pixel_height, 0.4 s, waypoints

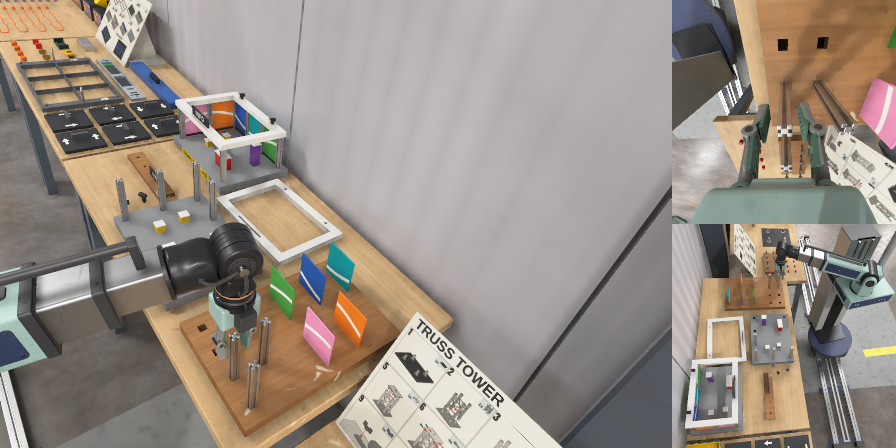R -81 699 505, 0 100 0, 78 0 62, 37. Base. Camera 805, 9 61 78, 99 -15 0

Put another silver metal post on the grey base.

R233344104500500500471 B500500500
